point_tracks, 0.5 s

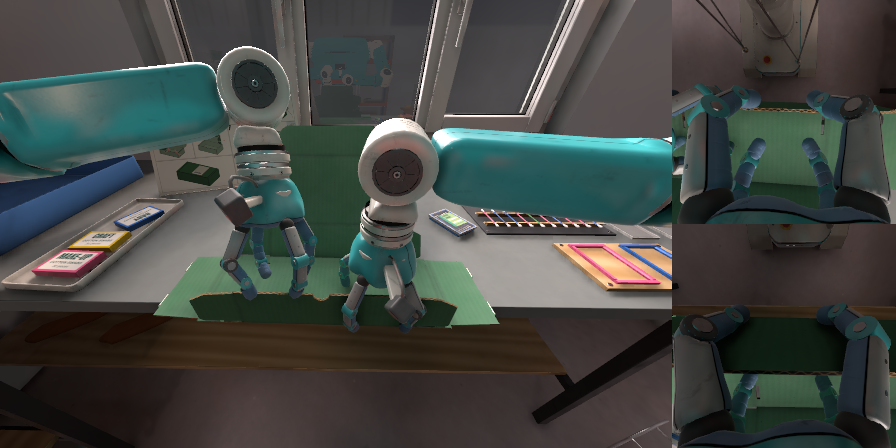R 58 117 333, 0 83 55, -70 -39 60, 95, tips 0 -49 123, 47 0 123, 0 59 122, -50 0 122. L -74 70 290, 6 97 23, -72 20 -66, 60, tips 0 37 123, 37 0 123, 0 -37 123, -37 0 123. Base. Head 0 35. Camera 1042, 0 -82 -57
0: (383.7, 237.4, 0.267)
1: (409.0, 327.7, 0.299)
2: (346.1, 280.8, 0.367)
3: (0.000, -0.049, 0.123)
4: (0.047, 0.000, 0.123)
5: (0.000, 0.059, 0.122)
6: (-0.050, 0.000, 0.122)
10: (265.7, 183.3, 0.263)
11: (247.4, 289.1, 0.264)
12: (303.0, 266.9, 0.317)
13: (0.000, 0.037, 0.123)
14: (0.037, 0.000, 0.123)
15: (0.000, -0.037, 0.123)
16: (-0.037, 0.000, 0.123)
base: (0.000, 0.000, 0.000)
head: (-0.001, 0.611)

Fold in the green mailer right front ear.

0: (384.2, 240.3, 0.274)
1: (403.6, 325.7, 0.308)
2: (351.0, 286.7, 0.367)
3: (0.000, -0.046, 0.123)
4: (0.044, 0.000, 0.123)
5: (0.000, 0.049, 0.124)
6: (-0.043, 0.000, 0.123)
10: (171.4, 140.0, 0.234)
11: (170.6, 260.2, 0.255)
12: (240.7, 215.6, 0.338)
13: (0.000, 0.053, 0.123)
14: (0.053, 0.000, 0.123)
15: (0.000, -0.053, 0.123)
16: (-0.053, 0.000, 0.123)
